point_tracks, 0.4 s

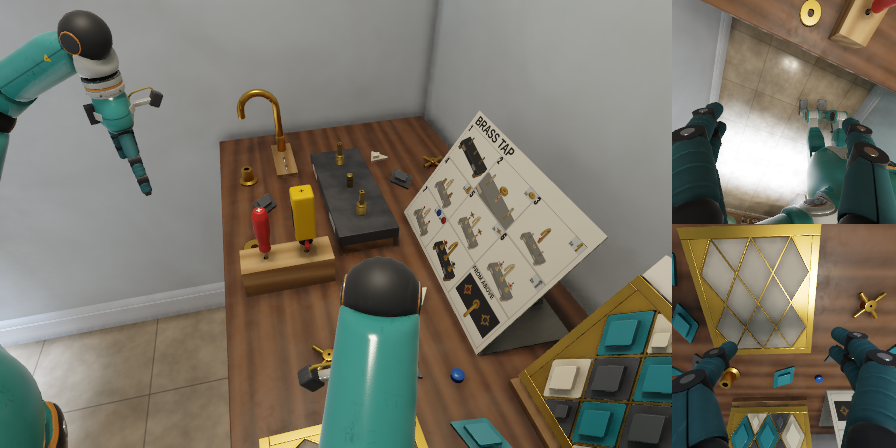R 44 243 540, 1 76 65, -25 -63 74, 104, tips 0 -62 146, 12 59 147, -12 59 147. L -374 -106 796, 2 76 65, 53 55 -65, 126, tips 0 75 145, 12 -74 147, -12 -74 147. Base. Camera 692, -2 -76 -65
0: (374.0, 363.2, 0.461)
1: (385.9, 465.9, 0.494)
2: (355.7, 371.1, 0.585)
3: (0.000, -0.062, 0.146)
4: (0.012, 0.059, 0.147)
5: (-0.012, 0.059, 0.147)
10: (112.0, 106.2, 0.718)
11: (144.3, 185.4, 0.749)
12: (127.2, 149.4, 0.844)
13: (0.000, 0.075, 0.145)
14: (0.012, -0.074, 0.147)
15: (-0.012, -0.074, 0.147)
base: (0.000, 0.000, 0.000)

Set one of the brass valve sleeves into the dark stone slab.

0: (379.0, 366.2, 0.460)
1: (389.5, 464.7, 0.495)
2: (361.8, 377.4, 0.580)
3: (0.000, -0.059, 0.146)
4: (0.012, 0.056, 0.147)
5: (-0.012, 0.056, 0.147)
10: (112.1, 106.2, 0.718)
11: (144.4, 185.4, 0.749)
12: (127.2, 149.4, 0.844)
